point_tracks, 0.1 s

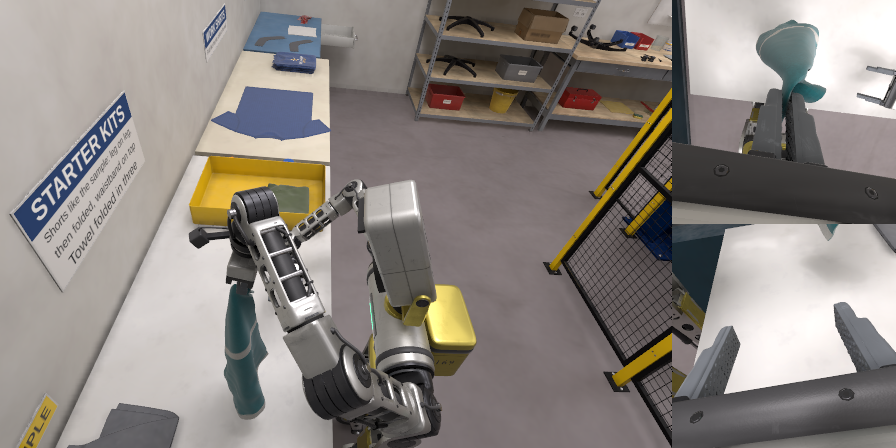R -174 249 1237, -6 90 -43, -98 -13 -15, 80. L -181 121 725, -26 70 67, 7 -67 73, 6. Base. Camera 2010, 11 -72 -68
0: (286.9, 263.7, 1.289)
1: (297.9, 299.4, 1.244)
2: (267.7, 296.3, 1.229)
10: (248.4, 244.2, 0.645)
11: (243.8, 279.7, 0.735)
12: (240.5, 290.2, 0.716)
base: (0.000, 0.000, 0.000)

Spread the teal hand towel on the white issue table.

10: (248.4, 244.1, 0.645)
11: (243.9, 279.3, 0.735)
12: (240.4, 290.4, 0.715)
base: (0.000, 0.000, 0.001)
